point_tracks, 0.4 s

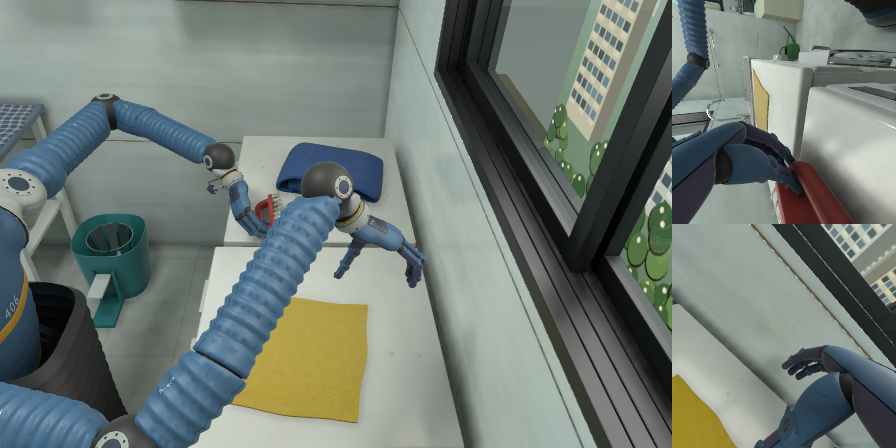R 74 97 1029, -5 78 63, 100 1 6, 116, tips 15 -27 139, 23 111 142, 6 111 142, -11 111 137. L -197 11 1519, 66 58 48, 1 -65 76, 15, tips 15 -27 144, 23 -59 142, 6 -56 141, -11 -62 137. Camera 996, 4 -78 -63
0: (379.3, 224.7, 0.954)
1: (338.0, 272.9, 1.025)
2: (408.3, 273.3, 1.033)
3: (0.015, -0.027, 0.139)
4: (0.023, 0.111, 0.142)
5: (0.006, 0.111, 0.142)
6: (-0.011, 0.111, 0.137)
10: (234.0, 201.8, 1.461)
11: (266.4, 222.9, 1.532)
12: (265.1, 230.9, 1.505)
13: (0.015, -0.027, 0.144)
14: (0.023, -0.059, 0.142)
15: (0.006, -0.056, 0.141)
16: (-0.011, -0.062, 0.137)

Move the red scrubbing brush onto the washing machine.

0: (379.2, 224.8, 0.954)
1: (338.0, 272.9, 1.025)
2: (408.2, 273.3, 1.033)
10: (234.1, 201.0, 1.459)
11: (266.1, 223.8, 1.526)
12: (265.3, 228.8, 1.509)
13: (0.016, -0.037, 0.144)
14: (0.022, -0.051, 0.140)
15: (0.006, -0.057, 0.141)
16: (-0.011, -0.060, 0.137)
